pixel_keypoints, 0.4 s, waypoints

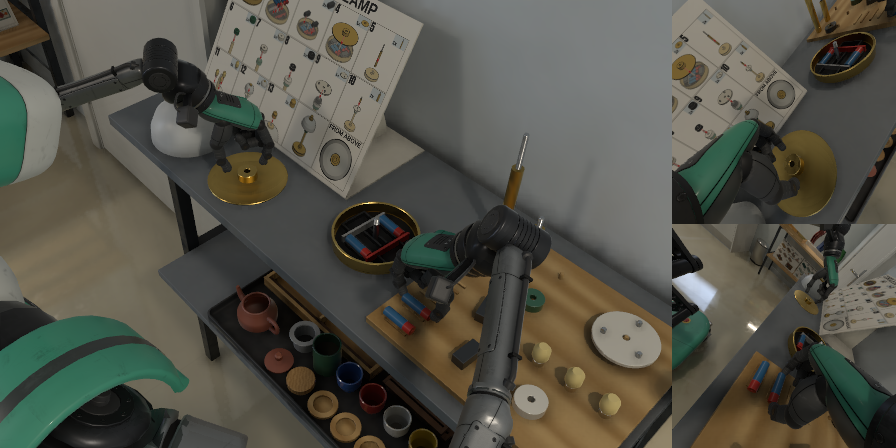R 114 105 959, -1 71 71, -68 -52 51, 29, tips 15 16 124, 15 76 125, 6 44 72, -10 40 64, -21 39 58. L -151 -103 1156, -1 71 71, -95 21 -22, 29, tips 15 -17 124, 15 -77 125, 6 -44 75, -10 -40 66, -21 -39 59. Base. Camera 770, 1 -71 -71

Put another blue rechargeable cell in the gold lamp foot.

R587493495587597500570575492t501512499i501487498m500500496r500500496l501501497 L402316500t500500500i500500500m500500500r500500499l500500500 B500500500
